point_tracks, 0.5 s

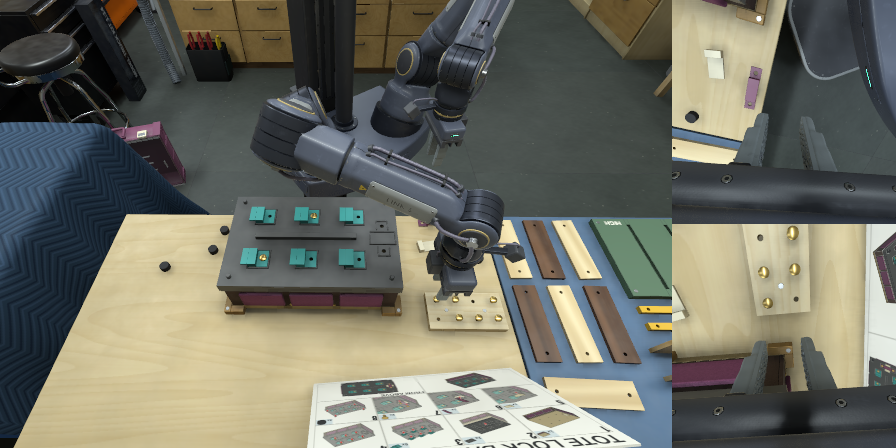R 211 124 678, 1 59 81, -2 81 -59, 32. L 241 -167 823, 1 59 81, -15 -80 58, 30. Base. Camera 770, -1 -59 -81
0: (456.6, 254.3, 0.581)
1: (437.8, 273.1, 0.693)
2: (442.1, 297.0, 0.663)
10: (446.3, 112.7, 0.726)
11: (430.4, 147.8, 0.838)
12: (437.0, 161.8, 0.808)
base: (0.000, 0.000, 0.000)

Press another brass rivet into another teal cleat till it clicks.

0: (501.3, 283.3, 0.626)
1: (477.2, 296.8, 0.738)
2: (483.0, 320.2, 0.707)
10: (446.4, 112.7, 0.726)
11: (430.4, 147.7, 0.838)
12: (437.1, 161.7, 0.808)
